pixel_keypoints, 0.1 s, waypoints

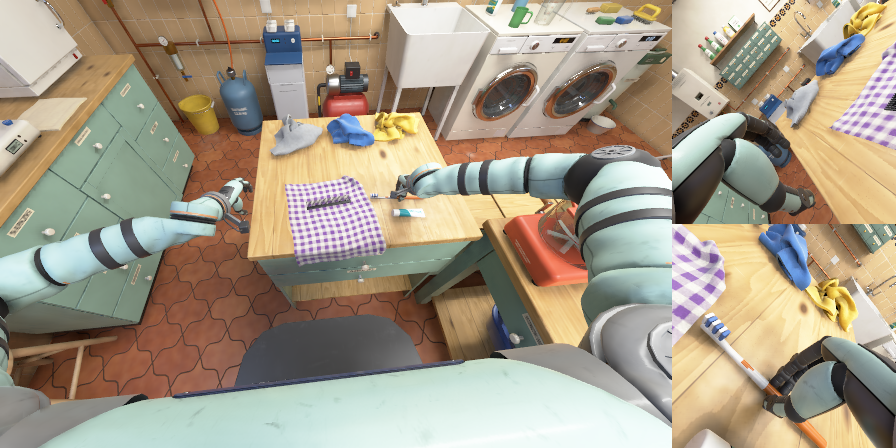R 215 -95 757, -1 53 85, -2 -85 53, 9, tips 13 27 105, 18 49 106, 3 48 105. L -246 -64 616, 2 21 98, -7 98 -21, 50, tips 13 -8 104, 18 -71 105, 3 -70 105. Base. Head -6 54. Camera 1423, 1 -53 -85

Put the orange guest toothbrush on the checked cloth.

R572416495563459499561453492t500501500i500496500m500499500 L388438501408484499412444502t500500500i500500500m500500500 B500500500 E500499
